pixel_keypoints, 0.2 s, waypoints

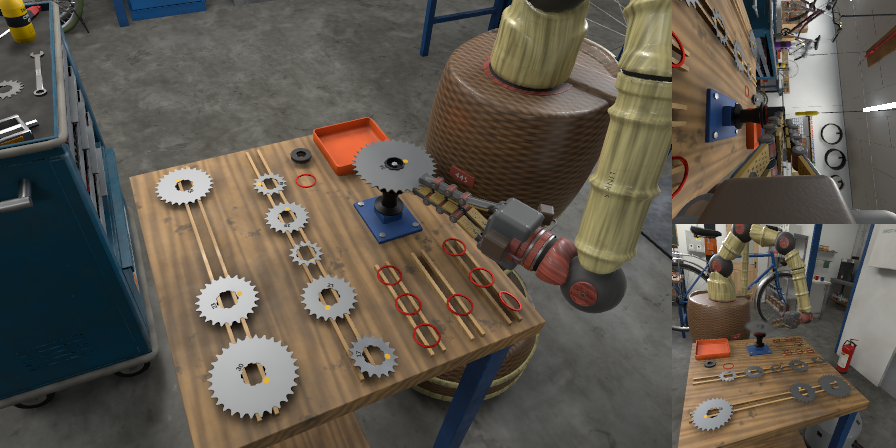R 152 -62 827, -72 -52 45, 4 -69 -72, 1. Base. Camera 668, 3 -70 -71

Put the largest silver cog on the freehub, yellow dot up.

R654502506591451503592440507 B500500500
